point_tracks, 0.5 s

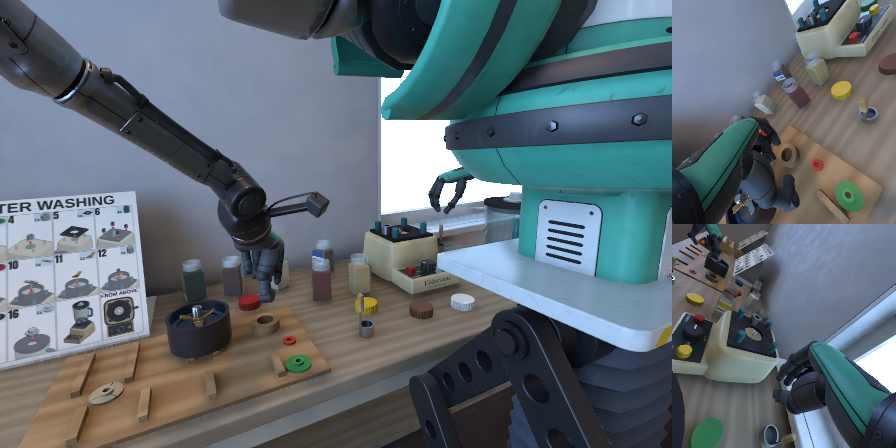R 311 -46 958, -23 94 25, -97 -24 0, 10, tips 15 35 124, 21 59 125, 4 60 125, -12 60 122, -27 62 109. L -106 120 566, 3 97 24, 1 23 -97, 29, tips 15 -16 107, 16 -78 107, 6 -43 74, -10 -40 66, -21 -39 60. Base. Camera 343, -3 -97 -24
0: (454.9, 166.7, 0.928)
1: (446.5, 208.3, 0.958)
2: (436.7, 205.9, 0.958)
3: (0.015, 0.035, 0.124)
4: (0.021, 0.059, 0.125)
5: (0.004, 0.060, 0.125)
6: (-0.012, 0.060, 0.122)
7: (-0.027, 0.062, 0.109)
10: (267.8, 225.0, 0.538)
11: (270.7, 299.1, 0.542)
12: (275.6, 286.4, 0.590)
13: (0.015, -0.016, 0.107)
14: (0.016, -0.078, 0.107)
15: (0.006, -0.043, 0.074)
16: (-0.010, -0.040, 0.066)
17: (-0.021, -0.039, 0.060)
base: (0.000, 0.000, 0.000)

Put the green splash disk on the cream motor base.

0: (454.9, 166.7, 0.928)
1: (446.6, 208.3, 0.958)
2: (436.7, 205.9, 0.958)
5: (0.004, 0.059, 0.125)
7: (-0.027, 0.061, 0.109)
10: (286.6, 265.0, 0.507)
11: (288.4, 343.3, 0.511)
12: (294.0, 326.1, 0.559)
13: (0.015, -0.017, 0.108)
14: (0.016, -0.078, 0.108)
